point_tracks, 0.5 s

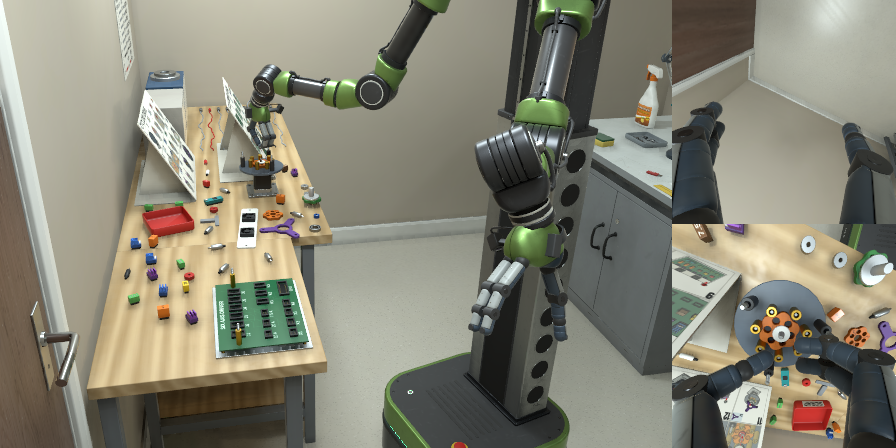R -241 -248 2119, 1 92 40, 59 31 -74, 20, tips 0 -19 129, 12 18 131, -12 18 130. L 259 143 916, -16 99 -3, 87 15 47, 126, tips 0 75 145, 12 -74 147, -12 -74 147. Base. Camera 1654, 1 -90 -43
0: (257.8, 109.2, 2.072)
1: (256.9, 144.5, 2.134)
2: (263.3, 147.4, 2.104)
3: (0.000, -0.019, 0.129)
4: (0.012, 0.018, 0.131)
5: (-0.012, 0.018, 0.130)
10: (534.5, 240.4, 0.920)
11: (559.2, 329.9, 0.950)
12: (481.3, 321.3, 0.882)
13: (0.000, 0.075, 0.145)
14: (0.012, -0.074, 0.147)
15: (-0.012, -0.074, 0.147)
base: (0.000, 0.000, 0.000)

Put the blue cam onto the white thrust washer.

0: (263.6, 105.7, 2.044)
1: (262.6, 141.6, 2.106)
2: (268.9, 144.4, 2.077)
3: (0.000, -0.019, 0.130)
4: (0.012, 0.018, 0.130)
10: (534.3, 240.6, 0.919)
11: (559.1, 330.0, 0.950)
12: (481.1, 321.5, 0.882)
